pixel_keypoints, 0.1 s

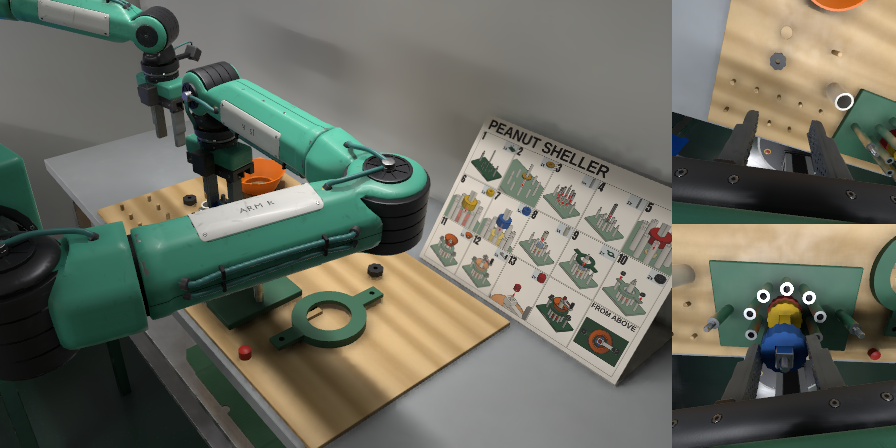R -190 -31 1068, -1 84 55, 78 35 -52, 45. L -329 -176 1247, -1 84 54, 75 36 -55, 51. Camera 723, 1 -84 -54

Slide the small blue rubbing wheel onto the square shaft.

R382381502378467501400485504 L326280500
